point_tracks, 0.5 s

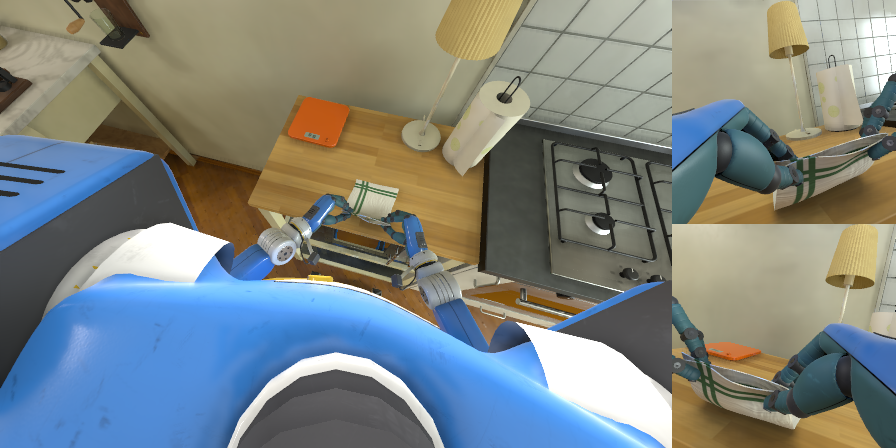R 141 -8 632, -51 -28 81, 22 -96 -19, 0, tips 15 35 126, 21 49 125, 4 50 126. L 33 -35 642, 72 4 69, -23 95 19, 0, tips 15 -37 126, 20 -52 126, 4 -51 127. Base. Head 15 69. Camera 668, 0 -36 -93
0: (420.0, 233.8, 0.535)
1: (384.2, 223.6, 0.634)
2: (386.1, 216.8, 0.631)
3: (0.015, 0.035, 0.126)
4: (0.021, 0.049, 0.125)
5: (0.004, 0.050, 0.126)
10: (313.5, 207.1, 0.559)
11: (345.7, 214.0, 0.644)
12: (347.4, 207.3, 0.640)
13: (0.015, -0.037, 0.126)
14: (0.020, -0.052, 0.126)
15: (0.004, -0.051, 0.127)
base: (0.000, 0.000, 0.000)
head: (0.270, 1.200)

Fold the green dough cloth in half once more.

0: (430.0, 198.9, 0.536)
1: (390.1, 206.0, 0.632)
2: (391.5, 199.4, 0.636)
3: (0.016, 0.049, 0.122)
4: (0.020, 0.043, 0.123)
5: (0.005, 0.045, 0.124)
10: (323.7, 173.8, 0.561)
11: (351.2, 196.4, 0.643)
12: (353.0, 190.0, 0.647)
13: (0.016, -0.056, 0.119)
14: (0.020, -0.040, 0.121)
15: (0.005, -0.043, 0.123)
